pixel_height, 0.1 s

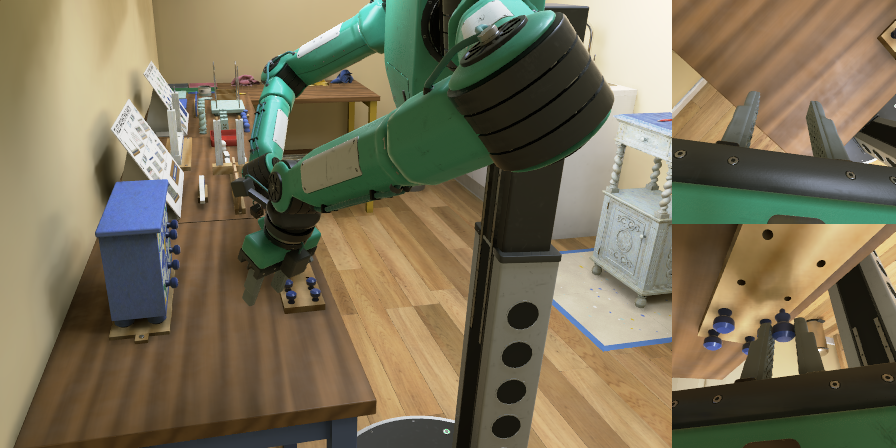R -67 566 1150, 42 85 -32, 59 0 81, 20. L -106 440 789, -31 90 29, 68 0 73, 46. Base. Camera 625, 0 39 92, 100 -1 0

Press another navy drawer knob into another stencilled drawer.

R296256069504494510490 L263289185 B500500500
